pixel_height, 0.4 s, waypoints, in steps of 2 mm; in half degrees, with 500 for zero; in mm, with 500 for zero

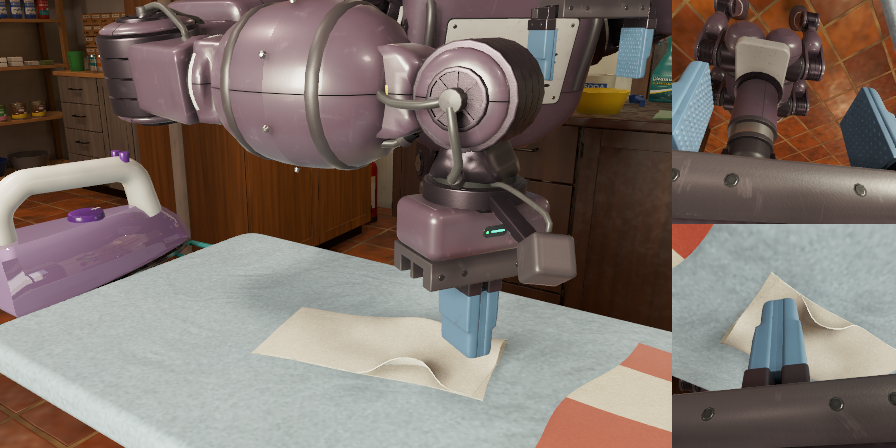R 94 214 410, 1 100 0, -93 0 -38, 0. L 271 41 683, 0 100 0, -99 0 -16, 94. Camera 1145, 0 30 95, 100 1 0

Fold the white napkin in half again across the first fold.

R412272479499544500540 L585066552
